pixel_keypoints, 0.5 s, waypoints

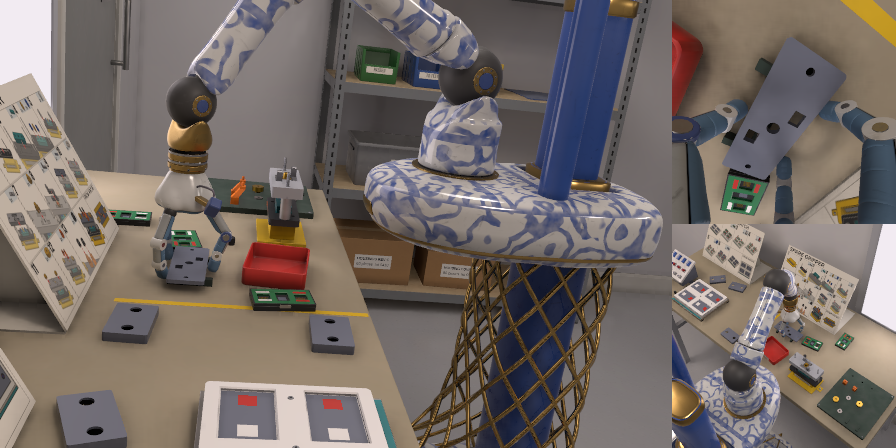R -243 59 1168, -12 95 28, -99 -8 -15, 78, tips 0 -48 146, 39 24 147, -40 24 146. Base. Camera 426, 12 -95 -29

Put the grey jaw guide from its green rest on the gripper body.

R350445500368556498324552502t500514498i485490497m515491497
